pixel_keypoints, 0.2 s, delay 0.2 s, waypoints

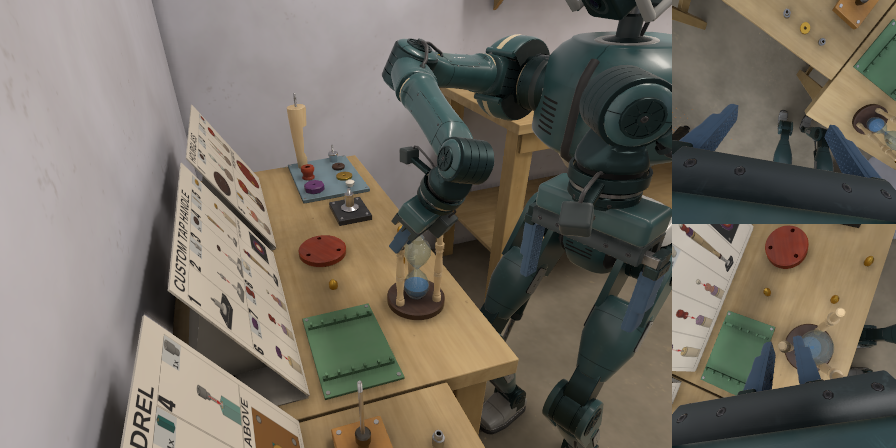R 117 30 780, -30 56 77, 69 -43 59, 24. L 272 74 503, 7 86 51, -57 -39 72, 110. Base. Camera 1423, -7 -85 -52

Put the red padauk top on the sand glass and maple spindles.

R598457495559528495574511496 L763456499688557500798643500 B499500500
